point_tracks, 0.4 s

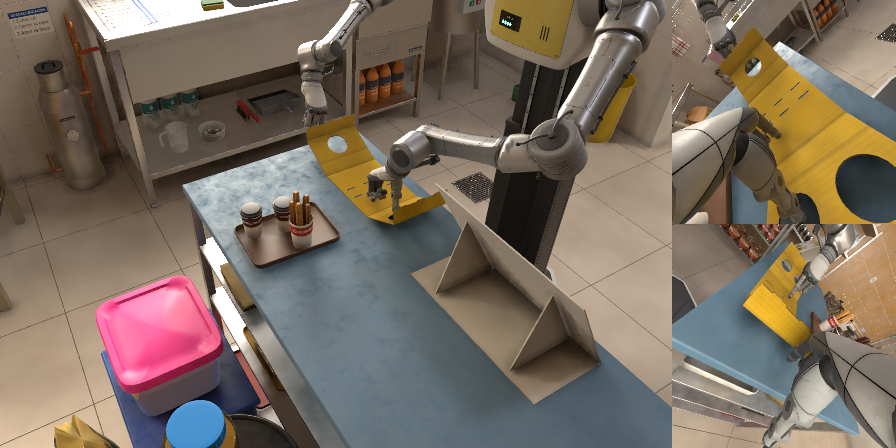R -74 -295 1882, -24 78 58, 30 62 -72, 73, tips 9 -10 133, 16 112 134, 7 47 80, -11 43 71. L 135 -48 1624, 0 87 49, 51 43 -75, 73, tips 9 10 133, 16 -111 134, 7 -47 80, -11 -44 71. Base. Camera 1055, 0 -75 -66
0: (320.1, 95.3, 1.813)
1: (307.5, 122.2, 1.916)
2: (315.6, 137.4, 1.849)
3: (0.009, -0.010, 0.133)
4: (0.016, 0.112, 0.134)
5: (0.007, 0.047, 0.080)
6: (-0.011, 0.043, 0.071)
10: (386.7, 164.9, 1.564)
11: (394.5, 212.4, 1.589)
12: (375.1, 198.6, 1.658)
13: (0.009, 0.010, 0.133)
14: (0.016, -0.111, 0.134)
15: (0.007, -0.047, 0.080)
16: (-0.011, -0.044, 0.071)
base: (0.000, 0.000, 0.000)

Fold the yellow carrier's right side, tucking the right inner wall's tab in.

0: (319.6, 90.7, 1.795)
1: (307.9, 123.3, 1.886)
2: (318.8, 133.9, 1.812)
3: (0.009, -0.009, 0.134)
10: (386.7, 167.3, 1.569)
11: (394.8, 214.6, 1.592)
12: (375.5, 200.9, 1.662)
13: (0.008, 0.010, 0.133)
14: (0.017, -0.112, 0.134)
